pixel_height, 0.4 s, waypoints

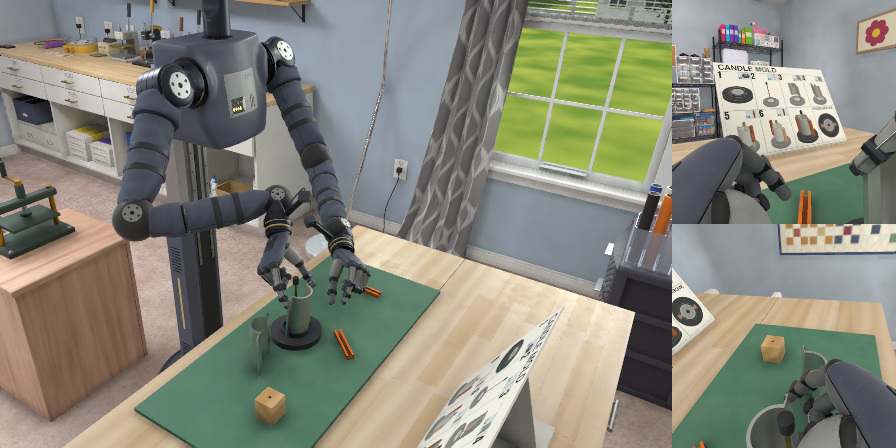R -61 688 989, 54 77 -35, -54 1 -84, 53, tips 16 0 125, 16 93 126, 6 45 62, -10 43 56, -22 42 51. L 28 741 1042, -26 62 -74, -63 48 61, 14, tips 15 -26 124, 15 -67 126, 6 -44 74, -10 -40 66, -21 -39 60. Base. Camera 814, 1 47 89, 100 -3 0

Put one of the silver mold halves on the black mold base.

R294293118496500494485t502534498i502465497m500500500r500499500l501500500 L338298073500499500501t500500500i500500500m500500500r500500499l501500500 B500500500
